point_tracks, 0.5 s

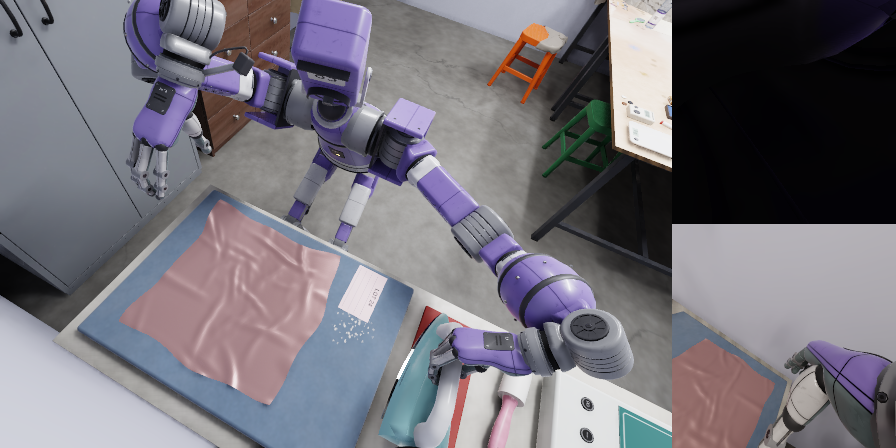R -254 -92 557, -13 57 81, -44 70 -56, 96, tips 15 -12 123, 21 106 124, 4 106 125, -13 107 122. L 193 254 575, -33 77 55, 89 45 -10, 0, tips 16 -43 122, 22 -56 123, 5 -57 124, -12 -67 121. Camera 1563, 13 -56 -81
0: (160.6, 105.9, 0.459)
1: (204.7, 147.2, 0.589)
2: (155.9, 190.2, 0.524)
3: (0.015, -0.012, 0.123)
4: (0.021, 0.106, 0.124)
5: (0.004, 0.106, 0.125)
6: (-0.013, 0.107, 0.122)
10: (488.5, 329.7, 0.510)
11: (453.0, 374.4, 0.574)
12: (442.3, 368.6, 0.576)
13: (0.016, -0.043, 0.122)
14: (0.022, -0.056, 0.123)
15: (0.005, -0.057, 0.124)
16: (-0.012, -0.067, 0.121)

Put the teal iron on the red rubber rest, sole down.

0: (160.6, 105.1, 0.459)
1: (204.6, 146.7, 0.589)
2: (155.9, 189.5, 0.524)
10: (498.9, 340.1, 0.551)
11: (465.3, 380.9, 0.616)
12: (455.2, 375.4, 0.618)
13: (0.019, -0.071, 0.107)
14: (0.020, -0.037, 0.115)
15: (0.005, -0.051, 0.120)
16: (-0.011, -0.059, 0.118)
